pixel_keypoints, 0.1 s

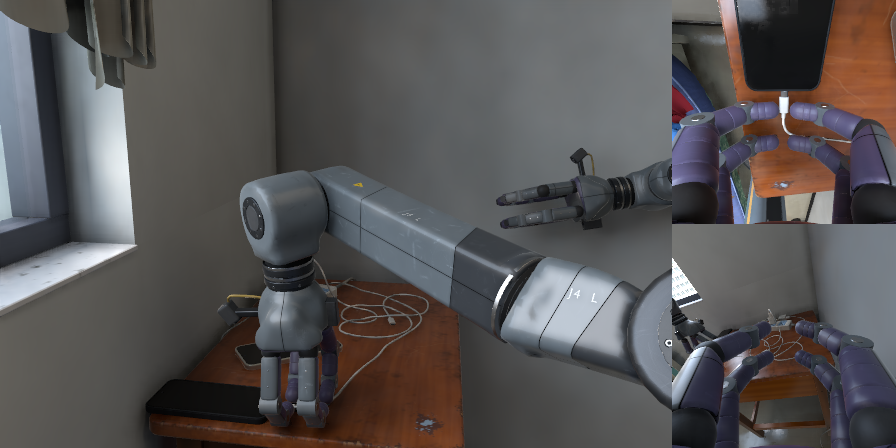R 325 -24 1075, -98 16 12, 13 6 99, 29, tips 22 -25 176, 22 24 176, -22 24 176, -22 -24 176. L -36 236 727, 10 95 30, 19 -31 93, 11, tips 22 15 157, 22 -15 156, -22 -15 156, -22 14 156. Camera 1132, 0 -98 -21

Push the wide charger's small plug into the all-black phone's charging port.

R738463500674477497670481502t500500500i500500500m500500500r500500500 L460653503473771498468791503t500499500i500500500m500501500r500500500
